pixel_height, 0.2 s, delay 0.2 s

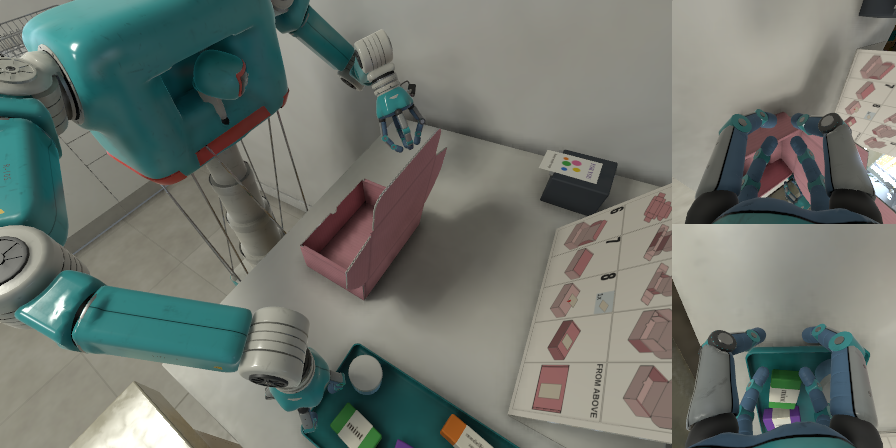R -104 560 123, 0 100 0, 99 0 15, 56, tips 0 -35 123, 35 0 123, 0 35 123, -34 0 124. L 119 469 629, 33 81 -49, 94 -26 19, 26, tips 0 20 123, 20 0 123, 0 -20 123, -20 0 123. Base. Camera 605, -8 76 64, 99 11 0

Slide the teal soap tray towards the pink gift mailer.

R312394021500500500501t500500500i501500500m500500500r499500500 L407143136t500500500i500500500m500500500r500500500
